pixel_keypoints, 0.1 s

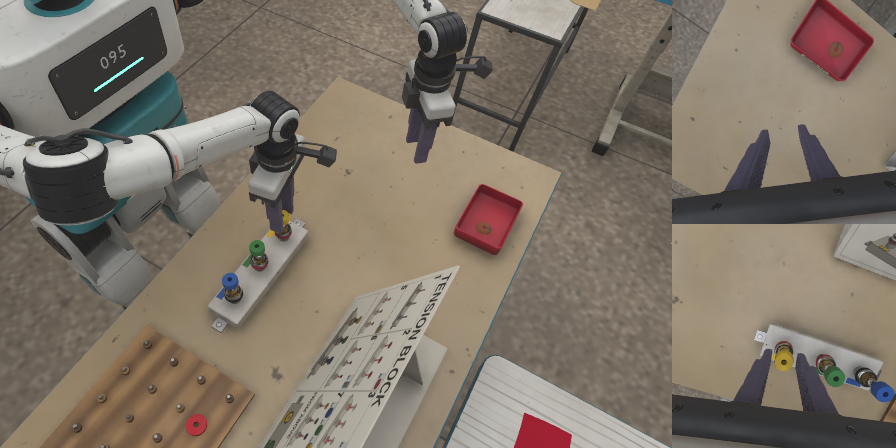R -102 -14 1010, -4 56 83, -35 77 -54, 37. L 161 -153 1062, -3 56 83, 21 81 -54, 44. Base. Camera 915, 3 -56 -83

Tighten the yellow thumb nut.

R442427500452469501438507499 L590316500 B500500500
